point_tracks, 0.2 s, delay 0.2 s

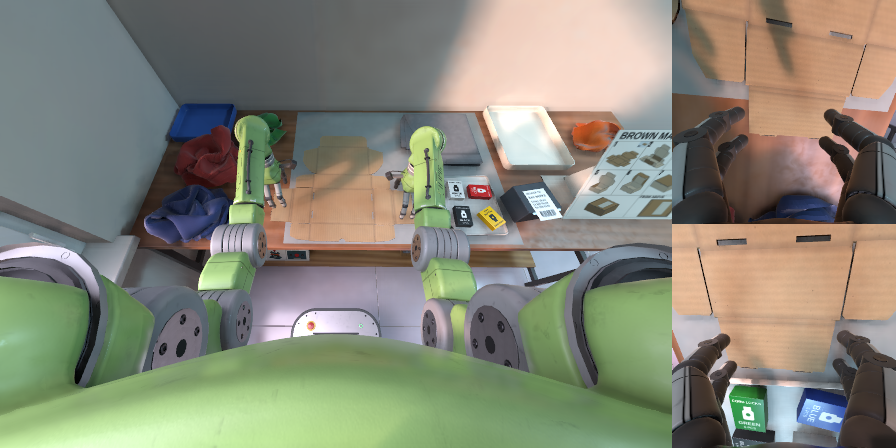R 246 -86 838, -1 53 85, -1 -85 53, 120, tips 18 -68 146, 18 68 146, -18 68 147, -18 -67 147. L -202 -112 824, 7 51 86, 8 85 -52, 88, tips 18 52 147, 18 -52 147, -18 -52 147, -18 52 147. Base. Head 0 64. Camera 740, 0 -44 -90
0: (412.6, 176.0, 0.736)
1: (406.2, 215.3, 0.801)
2: (400.0, 184.6, 0.875)
3: (0.018, -0.068, 0.146)
4: (0.018, 0.068, 0.146)
5: (-0.018, 0.068, 0.147)
6: (-0.018, -0.067, 0.147)
10: (267.5, 167.4, 0.722)
11: (277.7, 203.8, 0.797)
12: (279.1, 180.0, 0.852)
13: (0.018, 0.052, 0.147)
14: (0.018, -0.052, 0.147)
15: (-0.018, -0.052, 0.147)
16: (-0.018, 0.052, 0.147)
base: (0.000, 0.000, 0.000)
head: (0.001, 1.116)

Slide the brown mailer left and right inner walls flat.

0: (412.6, 176.0, 0.736)
1: (406.2, 215.2, 0.801)
2: (400.0, 184.7, 0.875)
3: (0.018, -0.067, 0.147)
4: (0.018, 0.068, 0.147)
6: (-0.018, -0.068, 0.147)
10: (272.4, 171.3, 0.735)
11: (277.3, 211.0, 0.800)
12: (282.3, 180.5, 0.874)
13: (0.018, 0.068, 0.147)
14: (0.018, -0.068, 0.147)
15: (-0.018, -0.068, 0.147)
16: (-0.018, 0.068, 0.147)
